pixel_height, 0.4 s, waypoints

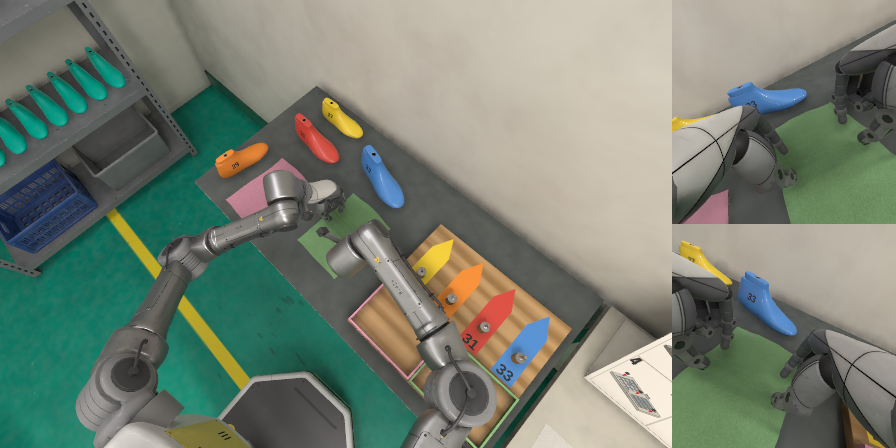R 6 947 364, -17 97 15, 74 3 67, 14, tips 15 30 135, 16 72 136, 6 47 80, -11 44 72. L -72 948 451, 13 97 -18, -75 -3 -67, 14, tips 15 -29 134, 16 -72 136, 7 -47 80, -11 -44 71. Base. Camera 978, -7 91 40, 100 7 0

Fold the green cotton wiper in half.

R354245025501500499501t500500500i500500500m500500500r500500499 L328218023501500498501t500500500i500500500m500500500r500500500
